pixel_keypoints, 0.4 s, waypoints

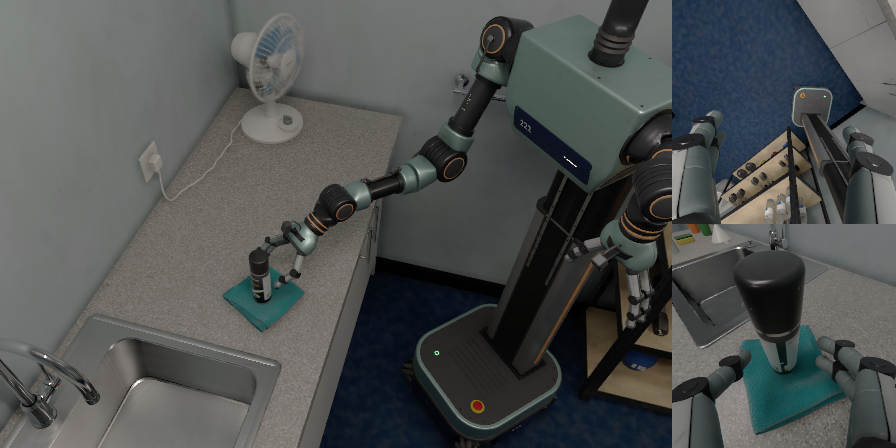R -161 113 1384, -70 70 13, -53 -64 56, 72, tips 0 -45 145, 12 44 147, -12 44 146. L 461 107 976, -1 67 74, -49 -65 58, 126, tips 0 75 145, 12 -74 147, -12 -74 147. Camera 1211, 1 -67 -74

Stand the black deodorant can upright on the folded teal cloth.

R488493503465564502444524505t500500500i500500500m500500500 L792523500733548500797637500
